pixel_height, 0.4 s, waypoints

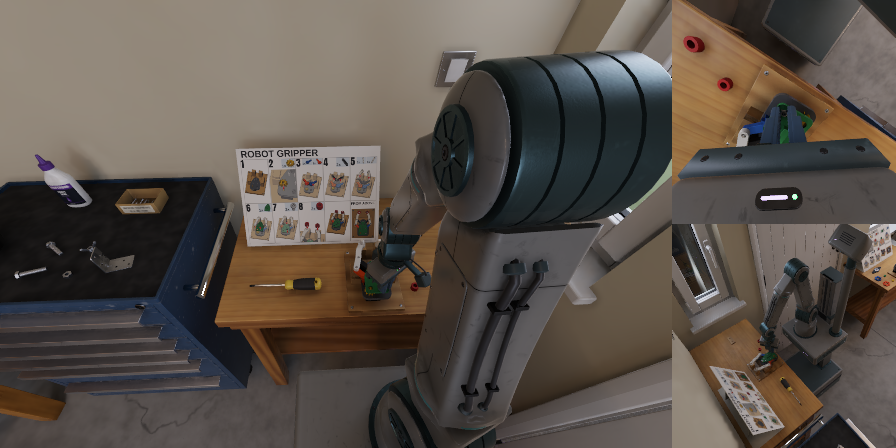R 124 603 352, 0 100 0, -77 0 -64, 9. Base. Camera 683, 0 73 68, 100 0 0

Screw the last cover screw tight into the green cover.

R384285079500500500510 B500500500
